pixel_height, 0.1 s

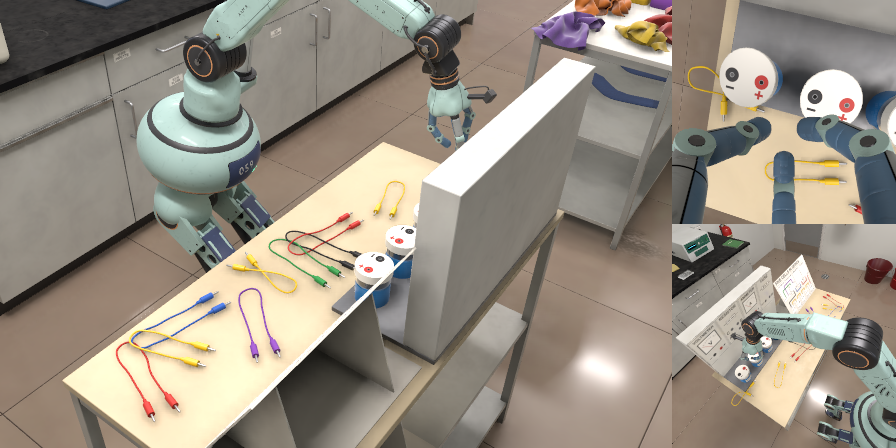R 285 795 1337, 28 96 3, -76 24 -60, 25, tips 0 -20 147, 18 10 147, -18 10 147. Base. Camera 984, 1 61 79, 100 -2 0

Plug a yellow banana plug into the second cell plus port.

R450140188490478506501i500500500m500500500 B500500500
